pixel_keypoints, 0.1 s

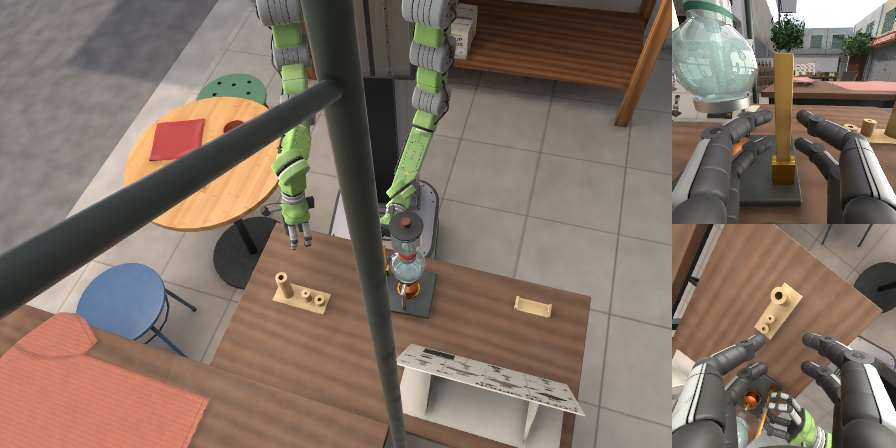R -107 36 1548, 2 70 72, -30 -68 67, 40, tips 18 -28 147, 18 28 147, -18 28 146, -18 -28 146. L 141 101 1648, -27 81 -51, -95 -14 27, 26, tips 19 21 147, 18 -21 146, -18 -21 147, -18 21 147. Base. Camera 2273, -13 -54 -83

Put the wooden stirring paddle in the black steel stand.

R458471500464527502458509498t500501500i500500500m500500501r500500500 L555500502539547500555551501t500500500i500499500m500500500r500500500 B500500500
